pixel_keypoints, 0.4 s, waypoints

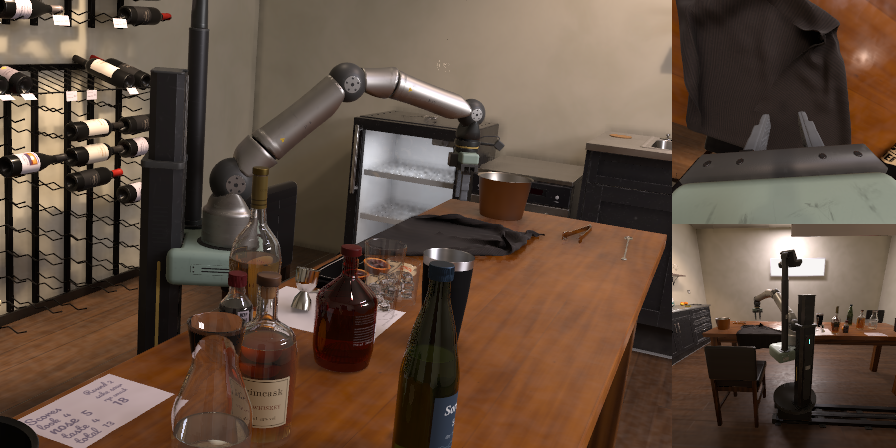R 344 -81 2284, -8 97 24, 8 24 -97, 40. Base. Camera 1331, 8 -97 -24

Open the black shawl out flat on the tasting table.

R610430534604488534609496535 B500500500
